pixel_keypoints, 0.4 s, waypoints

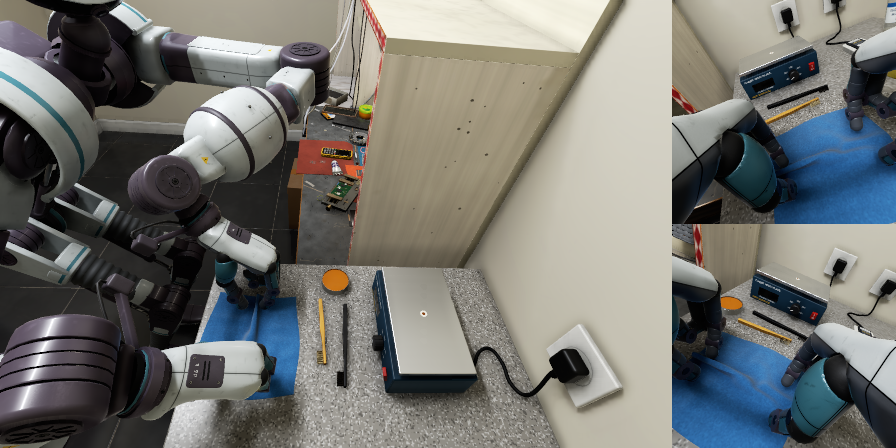R -148 234 479, -9 53 84, 99 1 11, 21, tips 21 29 153, 23 87 155, 9 55 89. L -154 143 576, -6 85 53, -99 0 -11, 8, tips 22 -38 153, 23 -78 155, 9 -54 89. Camera 647, 8 -71 -70

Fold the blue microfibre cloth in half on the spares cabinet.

R382705498385724498415722499t500497500i500502500m500500503 L411537501408614501426613502t500501500i499500500m500500501
